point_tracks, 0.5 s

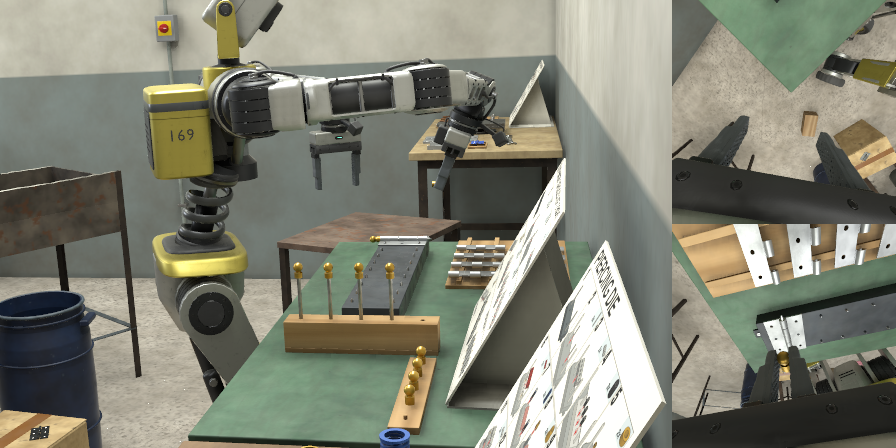R 218 -86 1943, -33 90 28, -19 23 -96, 13. L 3 -97 2153, 4 97 22, -94 12 -33, 81. Base. Camera 511, -5 -97 -22
0: (460.4, 128.3, 1.909)
1: (440.2, 180.4, 1.958)
2: (438.9, 183.3, 1.927)
10: (334.0, 129.7, 2.126)
11: (315.7, 183.6, 2.136)
12: (356.5, 179.1, 2.170)
base: (0.000, 0.000, 0.000)

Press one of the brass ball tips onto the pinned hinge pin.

0: (462.5, 152.3, 1.919)
1: (442.1, 204.2, 1.962)
2: (441.3, 206.2, 1.943)
10: (342.4, 148.1, 2.055)
11: (332.5, 202.0, 2.080)
12: (357.2, 200.6, 2.083)
